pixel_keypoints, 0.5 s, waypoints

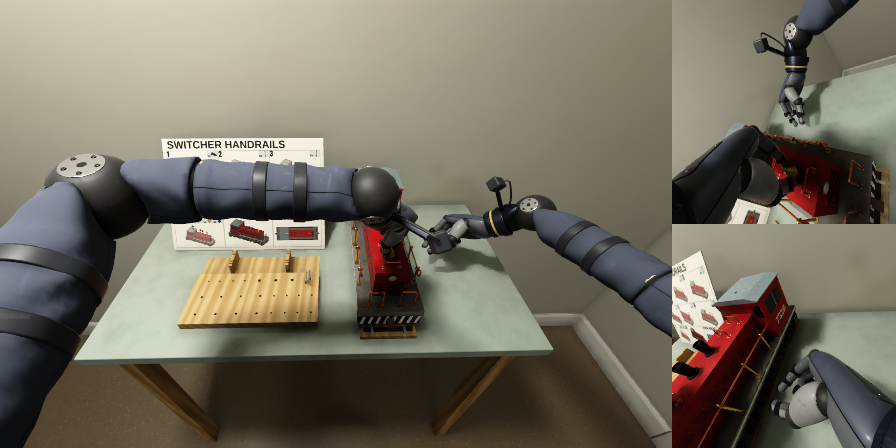R 228 54 687, -74 65 15, -17 -39 90, 4, tips 15 32 125, 16 60 125, 6 43 74, -10 40 66, -21 39 59. L 109 49 564, -9 68 73, -66 51 -55, 3, tips 15 -33 124, 16 -58 126, 7 -44 64, -10 -43 57, -22 -42 51. Base. Camera 1377, 0 -76 -65

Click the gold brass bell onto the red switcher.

R632483500t500500499i500500500m500500499r500500500l500500500 L569471504551540506555532500t501488496i503512496m500500500r500500500l500500500 B500500500
